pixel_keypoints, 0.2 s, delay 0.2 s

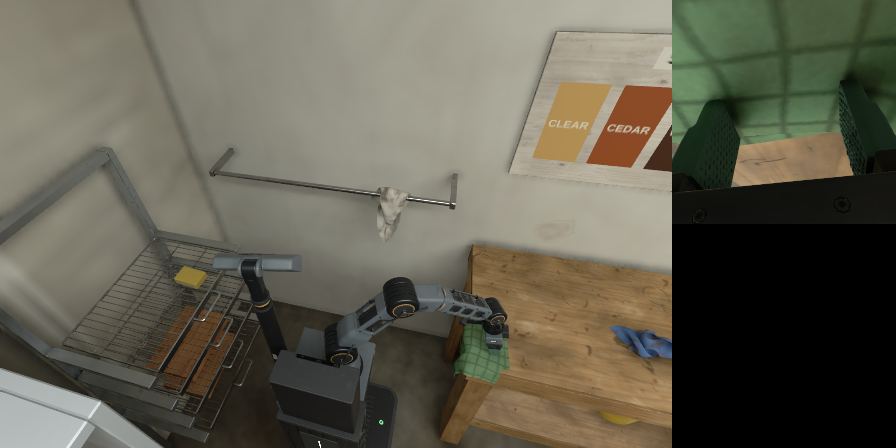R 570 427 1290, 30 74 61, 27 -67 69, 68. Camera 2147, -5 -72 -69

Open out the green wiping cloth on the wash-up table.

R672654491673699492672665492
